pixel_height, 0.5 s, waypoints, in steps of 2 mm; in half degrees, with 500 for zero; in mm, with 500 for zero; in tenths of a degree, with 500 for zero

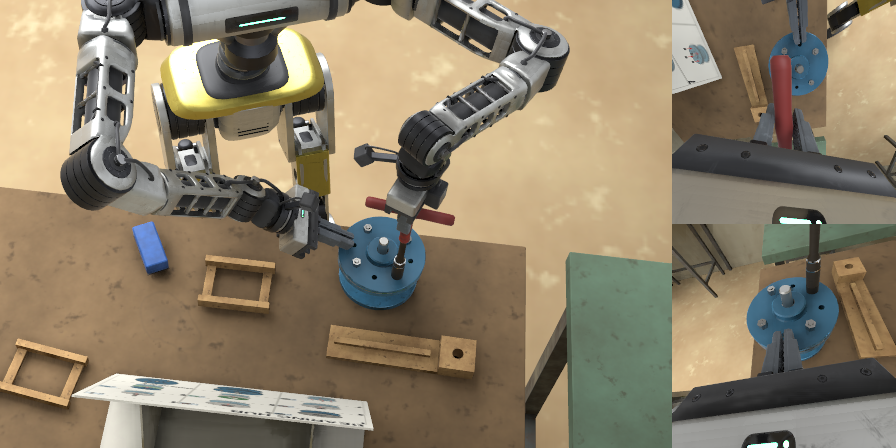R 104 1571 960, 84 55 -1, -1 0 -100, 3. L 192 1404 901, 0 100 0, 48 0 88, 23. Base. Camera 2466, 5 84 53, 100 -6 0

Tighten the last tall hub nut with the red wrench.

R343241445500500502503 L408217531500485500477 B500500500
